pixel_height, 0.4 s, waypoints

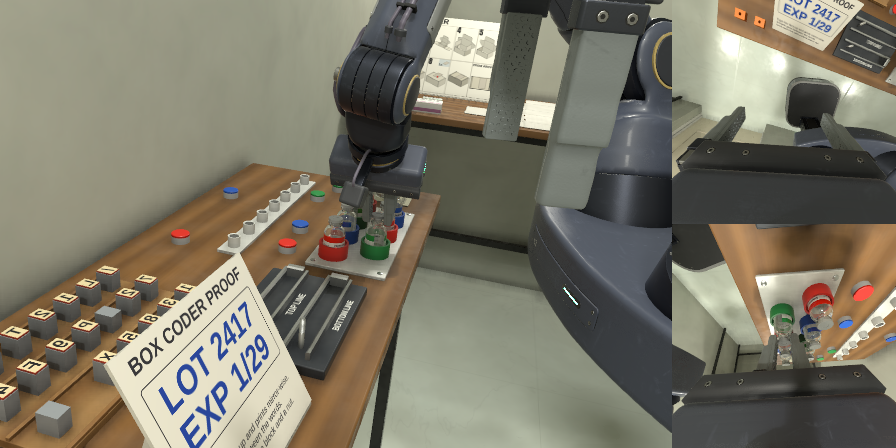R 82 282 729, 13 84 53, -97 0 25, 18. L 108 70 300, 0 100 0, 4 0 100, 110. Camera 353, 3 38 92, 100 -9 0

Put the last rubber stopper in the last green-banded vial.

R377213069500500500510 L527143282500500500500
